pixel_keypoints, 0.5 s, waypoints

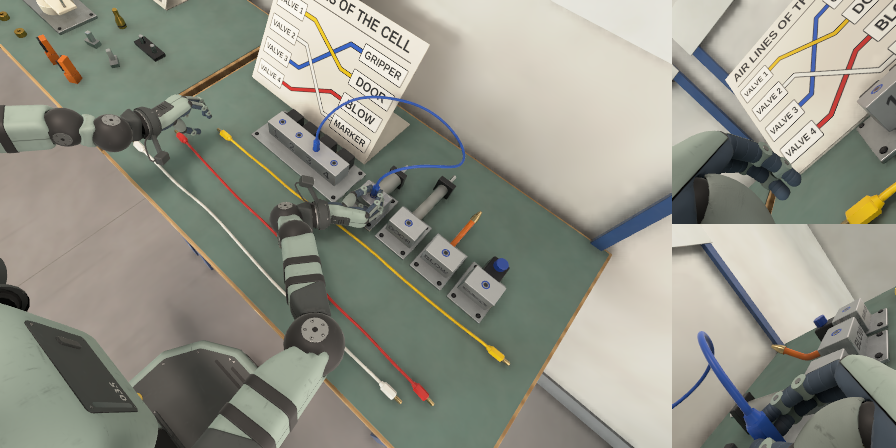R 85 -69 793, 64 -63 44, 76 60 -25, 11, tips 13 26 104, 19 49 105, 6 49 105, -9 36 47. L -316 -238 845, 32 7 95, -50 86 10, 30, tips 13 -18 105, 20 -61 105, 6 -61 105, -8 -34 56. Base. Camera 738, 7 -45 -89

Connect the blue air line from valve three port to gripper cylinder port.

R502506512532451510539459513t503537480i497482491m498482490r500500500 L326317500359363501371331500t500501500i500500499m500499501r500500500
